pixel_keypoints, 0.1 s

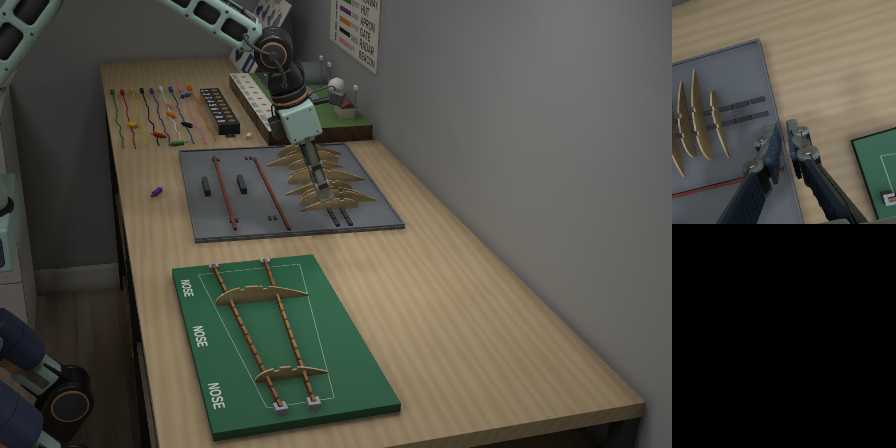R -25 -65 1547, 29 83 48, 24 42 -88, 11. Base. Camera 1537, 3 -91 -42

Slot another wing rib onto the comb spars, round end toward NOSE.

R470348533487427531491436532 B500500500
